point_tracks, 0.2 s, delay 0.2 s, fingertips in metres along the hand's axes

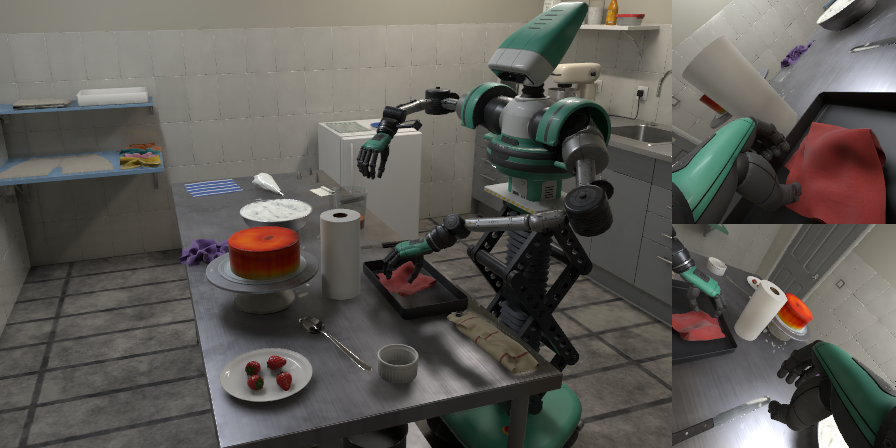R 130 -162 1919, -9 97 20, -59 11 -80, 32, tips 15 23 124, 21 70 126, 4 71 125, -12 71 122, -28 73 109. L 182 146 1663, -24 90 37, 95 29 -10, 45, tips 15 -16 124, 21 -76 125, 4 -76 126, -12 -77 122, -28 -79 109. Base. Camera 1594, -1 -94 -34
0: (378.6, 136.4, 1.894)
1: (379.0, 173.0, 1.940)
2: (370.4, 173.7, 1.898)
3 thumb: (0.015, 0.023, 0.124)
4 index: (0.021, 0.070, 0.126)
5 middle: (0.004, 0.071, 0.125)
6 ring: (-0.012, 0.071, 0.122)
7 little: (-0.028, 0.073, 0.109)
10: (411.3, 236.8, 1.619)
11: (410.2, 278.0, 1.659)
12: (388.2, 271.1, 1.666)
13 thumb: (0.015, -0.016, 0.124)
14 index: (0.021, -0.076, 0.125)
15 middle: (0.004, -0.076, 0.126)
16 ring: (-0.012, -0.077, 0.122)
17 little: (-0.028, -0.079, 0.109)
base: (0.000, 0.000, 0.000)

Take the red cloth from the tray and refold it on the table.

0: (378.5, 136.5, 1.894)
1: (379.0, 173.0, 1.940)
2: (370.4, 173.8, 1.898)
4 index: (0.021, 0.071, 0.126)
5 middle: (0.004, 0.070, 0.126)
6 ring: (-0.013, 0.070, 0.122)
7 little: (-0.027, 0.073, 0.109)
10: (409.4, 232.7, 1.628)
11: (409.9, 274.4, 1.664)
12: (389.2, 266.4, 1.686)
15 middle: (0.004, -0.076, 0.125)
